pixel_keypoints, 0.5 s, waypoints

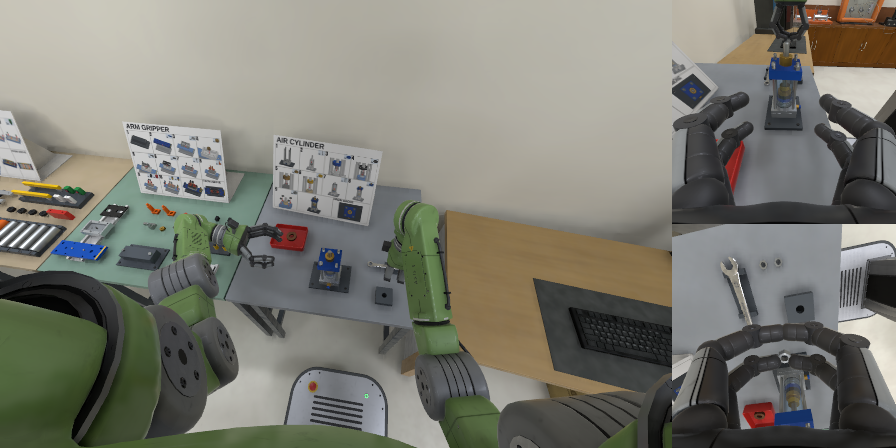R 175 140 736, 0 59 81, -29 77 -56, 0, tips 18 -5 129, 18 4 129, -18 12 131, -18 -11 131. L -193 76 766, 96 26 13, -14 80 -58, 72, tips 18 44 147, 18 -44 147, -18 -43 147, -18 44 146. Base. Camera 825, 0 -59 -81

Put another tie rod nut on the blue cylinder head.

R546514503539542503541551503t500518485i500473475m500468473r500532473 L399520500433556496442514503t500500500i500500500m500500500r500500501 B500500500
